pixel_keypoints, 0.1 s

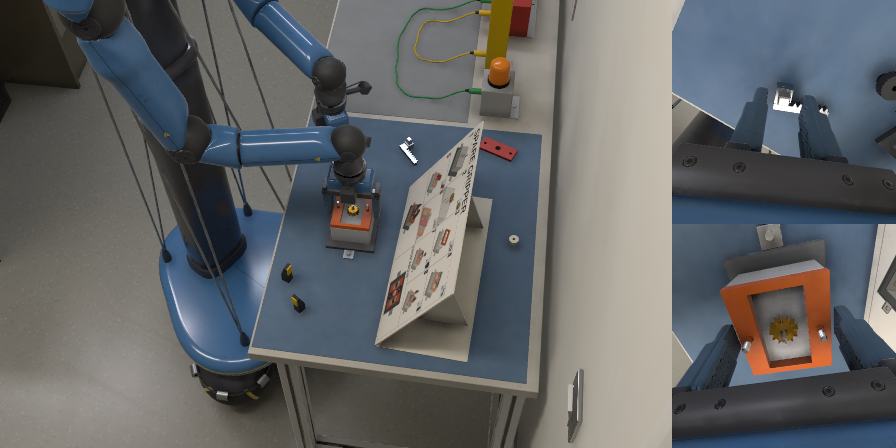R 38 -35 1986, 6 57 82, 98 11 -15, 94. L -1 -198 2139, 6 57 82, 33 76 -56, 33. Base. Camera 1682, -6 -57 -82

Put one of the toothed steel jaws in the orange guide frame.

R513426500 L496327502 B500500500
